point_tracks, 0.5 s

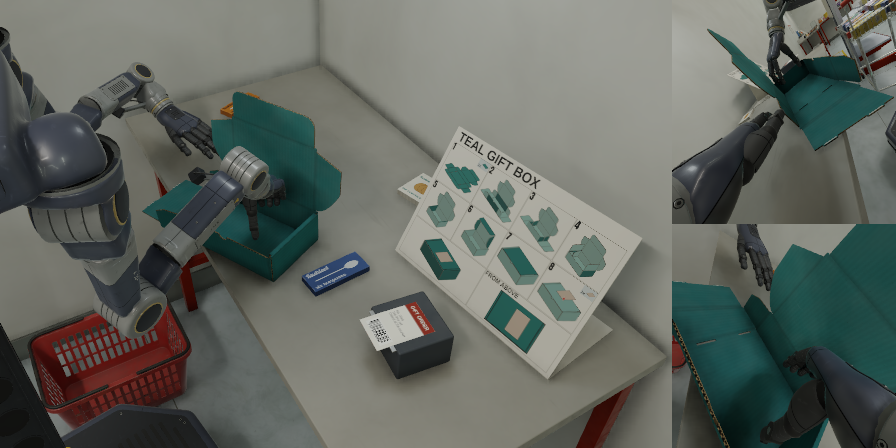R -163 -15 1377, 3 76 66, 10 -65 75, 90, tips 15 -6 124, 21 99 126, 4 99 125, -13 100 122, -28 100 105. L -363 -163 1623, 25 83 49, -78 -13 62, 30, tips 56 -104 74, 27 -143 97, 5 -153 102, -17 -145 97, -40 -121 88. Base. Camera 1774, 0 -75 -66
0: (252.8, 170.6, 1.299)
1: (253.9, 233.1, 1.336)
2: (263.8, 199.8, 1.418)
3: (0.015, -0.006, 0.124)
4: (0.021, 0.099, 0.126)
5: (0.004, 0.099, 0.125)
6: (-0.013, 0.100, 0.122)
7: (-0.028, 0.100, 0.105)
10: (173.3, 114.9, 1.564)
11: (184.9, 157.8, 1.639)
12: (197.5, 159.1, 1.608)
13: (0.056, -0.104, 0.074)
14: (0.027, -0.143, 0.097)
15: (0.005, -0.153, 0.102)
16: (-0.017, -0.145, 0.097)
17: (-0.040, -0.121, 0.088)
base: (0.000, 0.000, 0.000)

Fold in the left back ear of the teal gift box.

0: (253.2, 190.1, 1.339)
1: (251.2, 250.0, 1.377)
2: (264.2, 216.9, 1.459)
6: (-0.013, 0.099, 0.121)
7: (-0.028, 0.099, 0.105)
10: (173.3, 114.9, 1.564)
11: (184.9, 157.9, 1.639)
12: (197.6, 159.2, 1.608)
13: (0.056, -0.104, 0.075)
15: (0.004, -0.153, 0.102)
16: (-0.017, -0.144, 0.098)
17: (-0.040, -0.123, 0.085)
